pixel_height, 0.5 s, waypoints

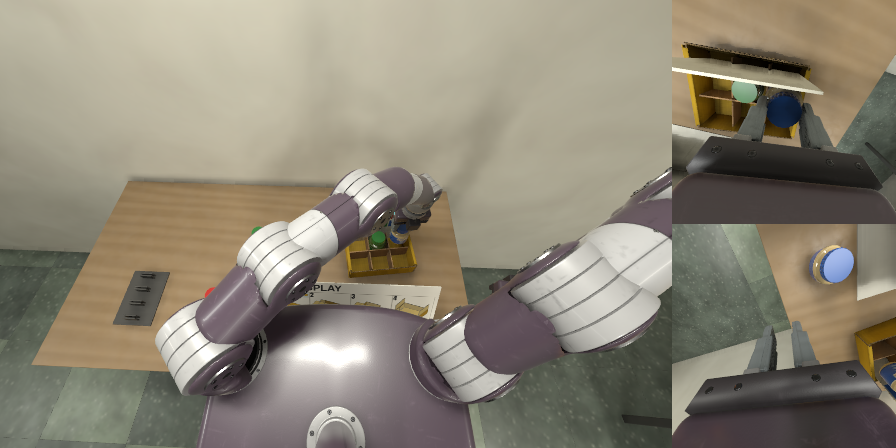R 416 749 187, 0 100 0, -98 0 18, 24. L 206 759 437, -1 99 13, 100 0 8, 45. Base. Camera 909, 0 86 51, 100 0 0

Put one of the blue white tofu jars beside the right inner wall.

R494306160500500500500 L401226139500501500494 B500500500
